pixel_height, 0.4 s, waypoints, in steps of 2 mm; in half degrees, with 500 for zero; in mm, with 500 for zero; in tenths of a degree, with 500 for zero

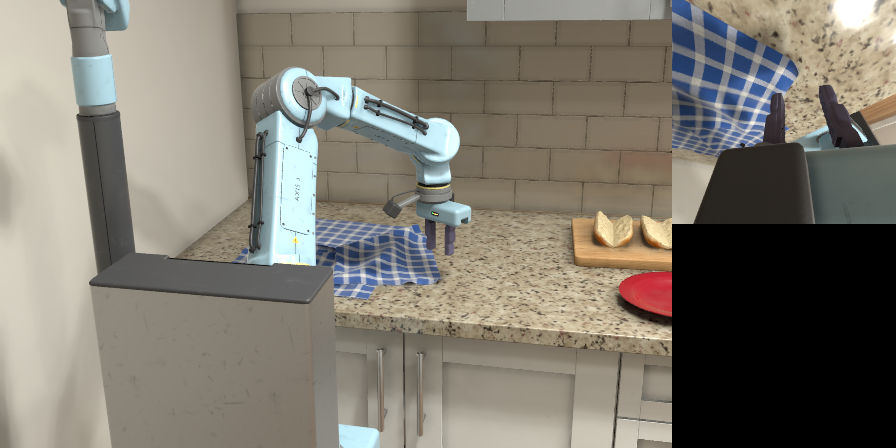R 168 551 1518, 0 100 0, 65 0 -76, 35. Base. Camera 1541, -1 32 95, 100 3 0

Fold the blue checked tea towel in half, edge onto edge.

R430274463501497501504 B500500500
